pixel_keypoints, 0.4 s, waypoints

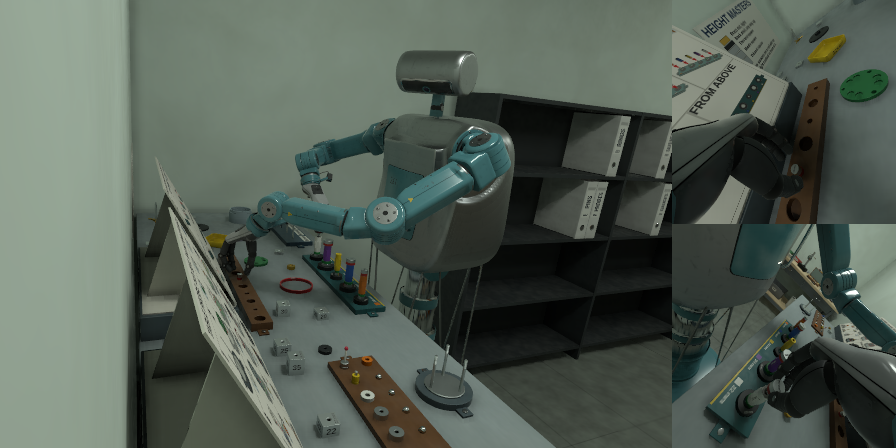R -58 11 1445, -10 96 26, 39 28 -88, 13, tips 16 33 124, 25 62 125, 6 59 125. L -263 121 1226, -10 96 26, 92 18 -34, 33, tips 15 -23 125, 24 -70 126, 6 -71 125. Base. Camera 514, 10 -96 -26

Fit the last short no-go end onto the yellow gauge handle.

R484453501480506497482509505t502515495i498491497m500494497 L405509503408575505397569501t500492500i500510500m500508500
